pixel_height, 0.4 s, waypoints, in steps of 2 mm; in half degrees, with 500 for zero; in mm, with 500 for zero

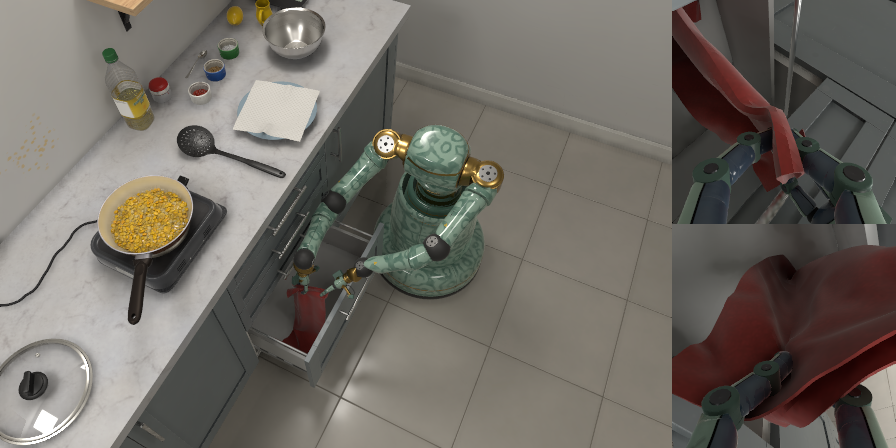R -176 1709 829, -13 98 -15, 65 -3 -76, 0, tips 0 0 96, 0 7 99. L -101 1697 806, -81 51 -31, -29 -79 -55, 0, tips 0 2 97, 0 -5 97. Camera 2193, -3 84 54, 100 3 0

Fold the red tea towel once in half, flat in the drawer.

R296292259495487506500t500520486i500467475 L319295264490500506501t500483489i500524484
